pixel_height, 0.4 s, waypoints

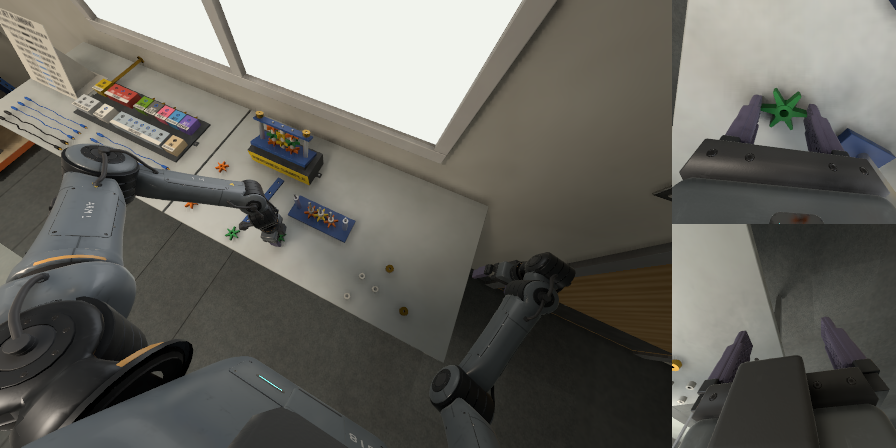R 510 749 90, 0 100 0, 89 0 -46, 94. L -224 834 273, 0 100 0, 12 0 99, 57. Base. Head 28 69. Camera 850, 0 93 36, 100 0 0

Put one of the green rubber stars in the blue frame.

R491281101 L278230068499504500496
